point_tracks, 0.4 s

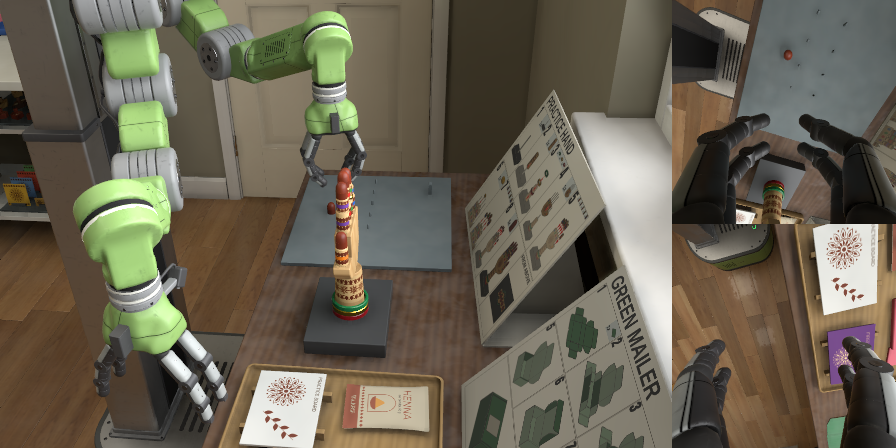R -220 209 885, 5 84 54, 94 14 -30, 126, tips 18 -74 147, 18 74 147, -18 74 147, -18 -74 147. L -4 -94 1311, 5 85 52, 98 -13 13, 31, tips 19 24 146, 18 -23 146, -18 -24 146, -18 24 146. Base. Camera 771, -5 -85 -53
0: (141.2, 315.5, 0.820)
1: (110.5, 376.7, 0.907)
2: (211.4, 401.5, 0.863)
3: (0.018, -0.074, 0.147)
4: (0.018, 0.074, 0.147)
5: (-0.018, 0.074, 0.147)
6: (-0.018, -0.074, 0.147)
10: (329.6, 112.5, 1.248)
11: (346.6, 170.9, 1.314)
12: (319.5, 174.3, 1.308)
13: (0.019, 0.024, 0.146)
14: (0.018, -0.023, 0.146)
15: (-0.018, -0.024, 0.146)
16: (-0.018, 0.024, 0.146)
base: (0.000, 0.000, 0.000)

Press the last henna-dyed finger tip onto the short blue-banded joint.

0: (141.4, 315.4, 0.820)
1: (110.6, 376.7, 0.907)
2: (211.5, 401.5, 0.863)
10: (325.3, 127.3, 1.346)
11: (340.6, 180.0, 1.415)
12: (316.0, 184.6, 1.404)
14: (0.018, -0.024, 0.146)
